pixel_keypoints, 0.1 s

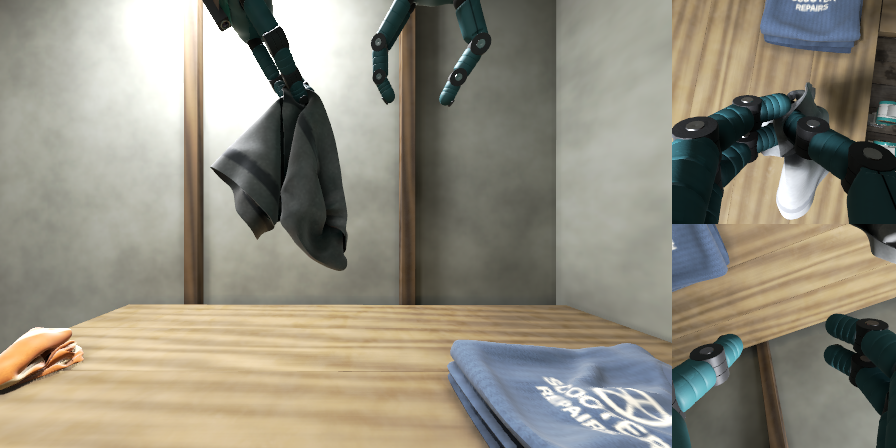R 104 -170 284, -7 91 41, -96 -18 22, 55, tips 0 -37 146, 12 35 147, -12 35 147. L -46 -160 274, 51 84 17, 10 13 -99, 0, tips 0 5 145, 12 -4 145, -12 -7 146. Base. Head 0 0. Camera 1116, 0 -100 0

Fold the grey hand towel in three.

R620118498621297484562294500t500501500i500500500m500500500 L417141492460292498462302498t500486493i500509495m500511495 B500500500 E499500
